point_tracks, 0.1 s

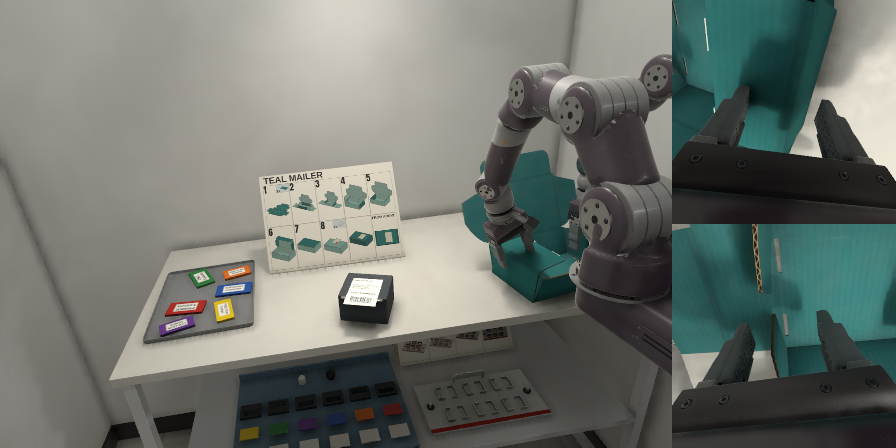R 690 50 1197, 10 93 36, -93 22 -30, 67. L 465 79 1119, 43 78 45, -86 51 -5, 71. Base. Camera 659, -9 -91 -41
0: (588.9, 199.8, 1.154)
1: (596.0, 237.3, 1.210)
2: (572.2, 244.6, 1.184)
10: (502.8, 217.1, 1.065)
11: (499.9, 262.5, 1.117)
12: (529.6, 244.5, 1.122)
base: (0.000, 0.000, 0.000)

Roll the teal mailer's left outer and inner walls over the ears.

0: (597.2, 188.9, 1.129)
1: (597.7, 224.2, 1.208)
2: (583.1, 237.5, 1.144)
10: (502.8, 218.3, 1.066)
11: (499.3, 263.8, 1.118)
12: (528.9, 246.3, 1.123)
